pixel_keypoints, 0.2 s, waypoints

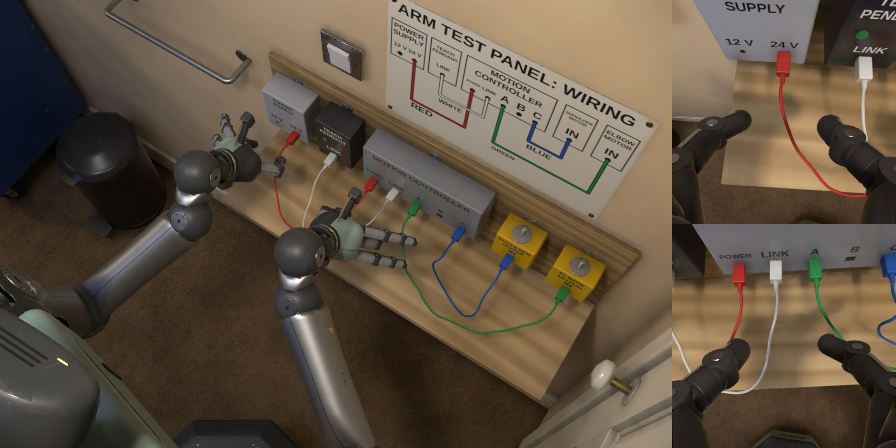R 44 0 1297, 43 -19 88, 82 48 -30, 49, tips 0 -34 145, 23 101 130, 0 33 147, -23 103 129. L -138 -138 1394, 39 -23 89, 83 51 -23, 48, tips 0 34 145, 23 -102 129, 0 -32 146, -23 -102 129. Base. Camera 1395, -5 -42 -91

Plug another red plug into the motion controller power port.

R495518500507484501540513499t500500500i500502499m500501500r500501500 L389420483437417484406389484t500501500i500500500m500500500r500500500
